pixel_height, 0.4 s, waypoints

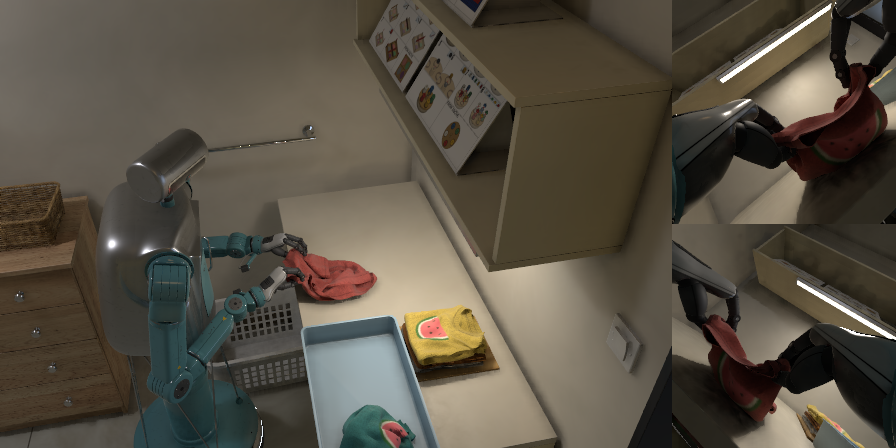R -158 1283 1431, 71 53 47, 45 -85 28, 0, tips 16 40 123, 21 55 125, 4 55 124. L -154 1296 1569, 84 53 -10, -53 85 6, 1, tips 16 -42 123, 21 -58 125, 4 -58 125. Base. Camera 1378, -2 60 80, 100 3 0

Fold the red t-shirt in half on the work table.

R306264149492500511501t501513495i499491497m500498499 L305243128501500513499t500489496i500510496m501504498 B500500500
